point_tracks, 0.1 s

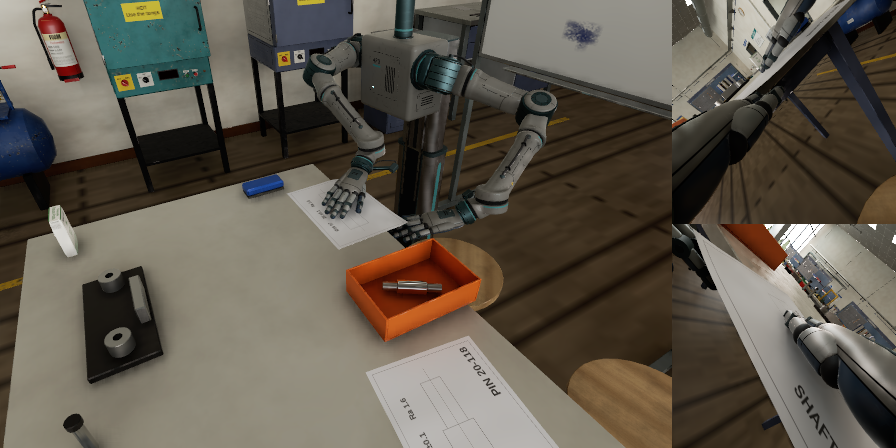R 37 -24 1153, -20 91 36, -39 26 -88, 27, tips 55 104 74, 27 141 91, 5 151 96, -17 142 93, -40 120 81. L 228 53 1101, -33 78 53, 94 23 26, 25, tips 56 -104 74, 27 -140 92, 5 -149 97, -18 -142 92, -39 -120 81. Camera 1492, -2 -81 -59
0: (357.0, 174.4, 1.110)
1: (350.9, 212.5, 1.173)
2: (344.9, 216.5, 1.132)
3: (0.055, 0.104, 0.074)
4: (0.027, 0.141, 0.091)
5: (0.005, 0.151, 0.096)
6: (-0.017, 0.142, 0.093)
7: (-0.040, 0.120, 0.081)
10: (438.9, 207.4, 1.038)
11: (425.6, 244.3, 1.107)
12: (410.8, 240.6, 1.095)
13: (0.056, -0.104, 0.074)
14: (0.027, -0.140, 0.092)
15: (0.005, -0.149, 0.097)
16: (-0.018, -0.142, 0.092)
17: (-0.039, -0.120, 0.081)

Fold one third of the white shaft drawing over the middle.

0: (356.7, 175.8, 1.110)
1: (350.0, 214.0, 1.170)
2: (345.9, 217.0, 1.142)
3: (0.056, 0.104, 0.074)
4: (0.027, 0.135, 0.098)
5: (0.005, 0.147, 0.100)
6: (-0.018, 0.141, 0.093)
10: (439.1, 197.9, 1.022)
11: (425.3, 236.0, 1.091)
12: (410.3, 232.2, 1.079)
14: (0.026, -0.140, 0.092)
15: (0.004, -0.149, 0.097)
16: (-0.018, -0.143, 0.092)
17: (-0.040, -0.120, 0.081)
